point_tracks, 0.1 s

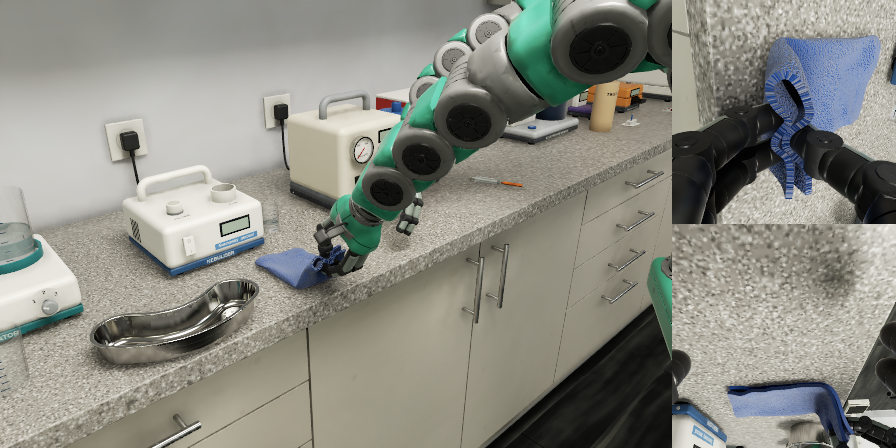R 88 -16 1048, -36 93 6, 64 30 -71, 110, tips 0 -64 146, 12 63 147, -12 63 147. L -11 60 892, -38 54 75, -52 -80 31, 0, tips 0 10 146, 12 -6 148, -12 -6 147. Camera 473, -2 -91 -41
0: (403.4, 156.8, 1.041)
1: (357.9, 205.6, 1.094)
2: (405.0, 225.1, 1.002)
3: (0.000, -0.064, 0.146)
4: (0.012, 0.063, 0.147)
5: (-0.012, 0.063, 0.147)
10: (357.8, 219.8, 0.801)
11: (325.0, 254.3, 0.895)
12: (331.3, 264.2, 0.889)
13: (0.000, 0.010, 0.146)
14: (0.012, -0.006, 0.148)
15: (-0.012, -0.006, 0.147)

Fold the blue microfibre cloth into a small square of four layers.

0: (403.4, 156.9, 1.041)
1: (357.9, 205.7, 1.094)
2: (405.1, 225.1, 1.002)
10: (340.1, 196.4, 0.818)
11: (314.9, 241.4, 0.906)
12: (321.7, 250.0, 0.898)
13: (0.000, -0.017, 0.132)
14: (0.012, 0.017, 0.136)
15: (-0.012, 0.012, 0.138)
